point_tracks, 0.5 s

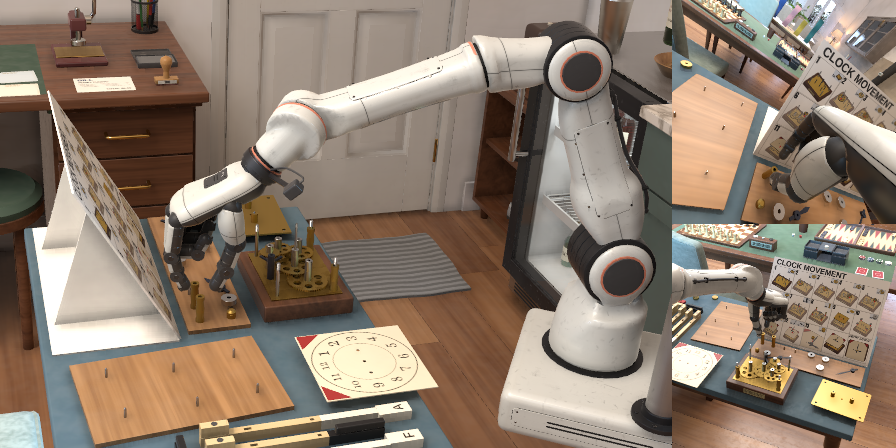R -211 86 1649, -11 89 44, -99 -5 -16, 14, tips 21 42 177, 22 91 178, 9 62 106, -14 57 94, -31 55 85. Base. Camera 913, 7 -89 -45
0: (203.6, 209.0, 1.596)
1: (209.8, 278.9, 1.652)
2: (188.0, 278.1, 1.646)
3: (0.021, 0.042, 0.177)
4: (0.022, 0.091, 0.178)
5: (0.009, 0.062, 0.106)
6: (-0.014, 0.057, 0.094)
7: (-0.031, 0.055, 0.085)
base: (0.000, 0.000, 0.000)

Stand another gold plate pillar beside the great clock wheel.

0: (204.0, 215.4, 1.602)
1: (210.1, 284.9, 1.658)
2: (188.3, 284.0, 1.652)
4: (0.021, 0.091, 0.178)
5: (0.009, 0.062, 0.105)
7: (-0.030, 0.055, 0.084)
